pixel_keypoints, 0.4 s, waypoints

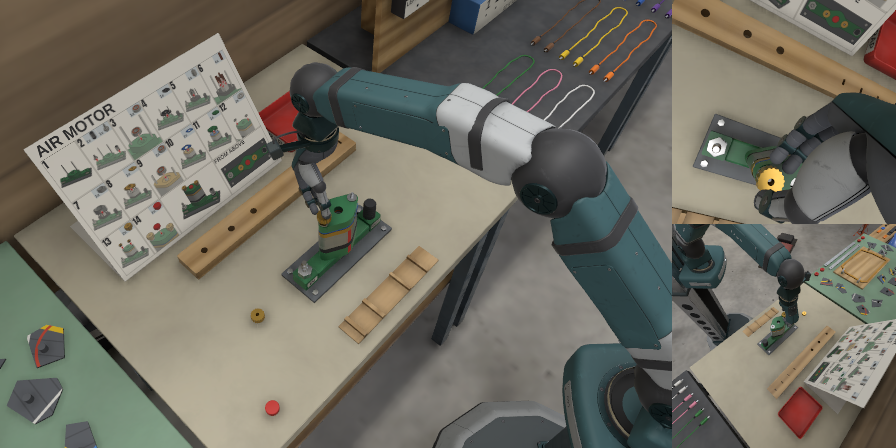R -26 -27 986, 27 90 34, -36 -23 90, 27, tips 15 26 124, 21 68 126, 5 68 125. Base. Camera 964, 0 -58 -82

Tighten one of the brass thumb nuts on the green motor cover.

R436420462494475503471486489t500500500i500500500m500500500 B500500501
